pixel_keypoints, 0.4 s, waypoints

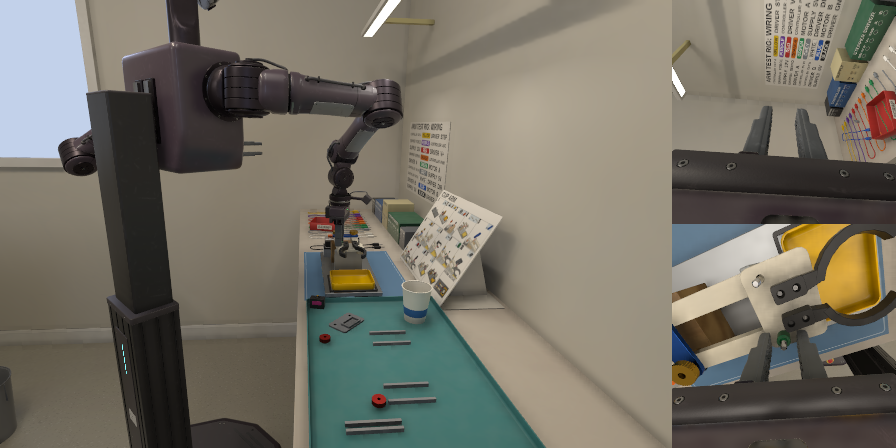R 11 55 1200, -2 97 26, -19 25 -95, 26. L -294 -287 1406, 89 -11 44, -1 97 26, 24. Base. Camera 1349, 2 -97 -26

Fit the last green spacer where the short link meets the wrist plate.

R508452479509505479505510479 L390387500 B500500500
